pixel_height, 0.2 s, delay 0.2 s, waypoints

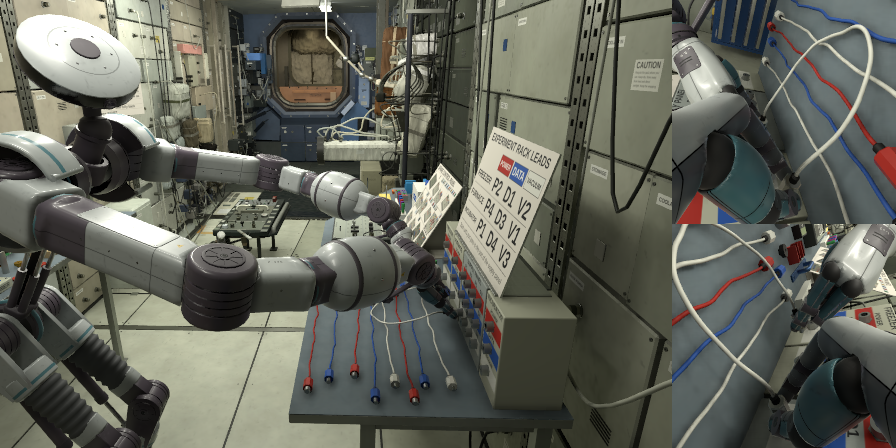R 289 591 1061, 64 77 -1, 1 0 100, 3, tips 22 42 153, 24 75 156, 9 56 79. L 262 591 1207, 64 77 -3, 4 0 100, 5, tips 22 -39 153, 24 -73 156, 8 -56 79. Base. Camera 653, 0 32 95, 100 1 0

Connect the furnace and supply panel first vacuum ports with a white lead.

R449308063500500500502t500498499i500502499m500500500 L428283062500499500495t501485496i502515495m500500500 B500501500
